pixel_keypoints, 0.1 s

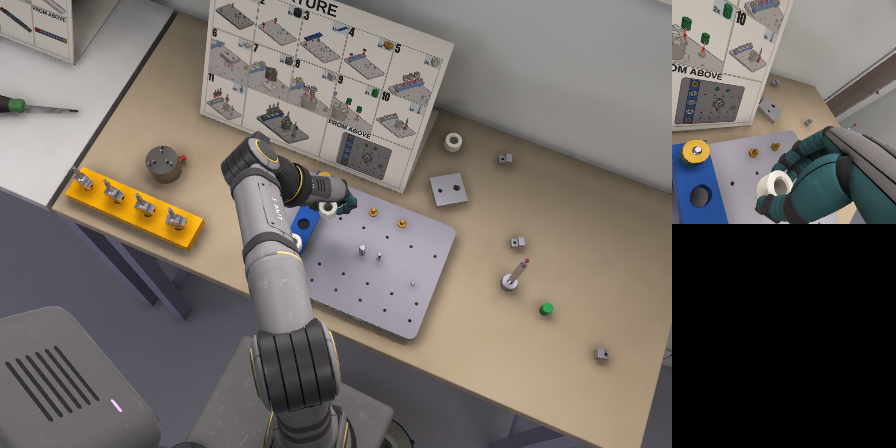R -14 -29 1101, -1 37 93, 100 -9 4, 22, tips 15 22 105, 18 57 106, 4 58 105. Base. Camera 1126, 1 -38 -93

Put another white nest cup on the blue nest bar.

R465431514460478513477478512t499515496i500494499m500491497 B500500500
